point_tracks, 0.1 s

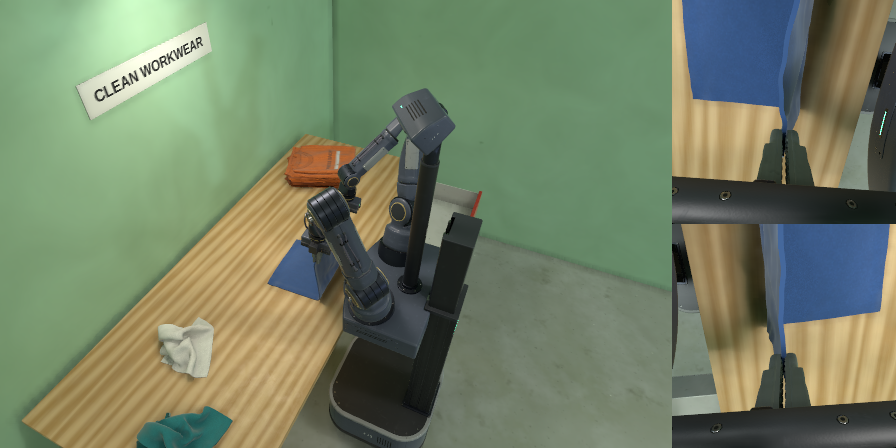R 31 -18 1751, -7 71 70, -92 -32 23, 2. L -70 130 1592, -7 71 70, 92 32 -23, 3. Base. Camera 2184, -1 -73 -68
0: (345.3, 196.1, 1.667)
1: (345.2, 219.5, 1.748)
2: (340.1, 217.7, 1.754)
10: (317.3, 236.0, 1.508)
11: (318.8, 259.7, 1.589)
12: (313.1, 257.5, 1.595)
base: (0.000, 0.000, 0.000)

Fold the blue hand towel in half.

0: (336.6, 194.9, 1.682)
1: (339.5, 218.7, 1.760)
2: (334.9, 217.6, 1.765)
10: (308.3, 234.9, 1.521)
11: (313.6, 259.4, 1.598)
12: (307.3, 257.6, 1.605)
